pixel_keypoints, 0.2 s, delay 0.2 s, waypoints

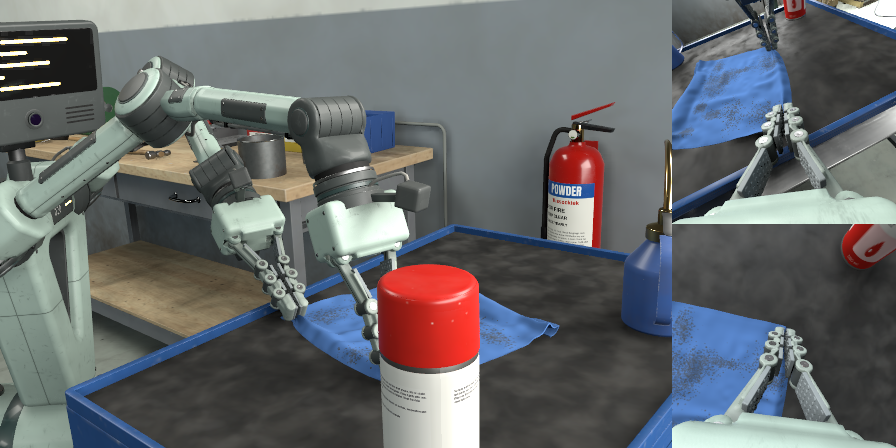R 57 132 658, 27 96 -9, -84 19 -50, 2. L -53 94 824, 46 68 -57, -86 19 -47, 2. Camera 331, -6 -96 -27

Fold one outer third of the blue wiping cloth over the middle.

R529498497573673498551684495 L419490498449595496468588499
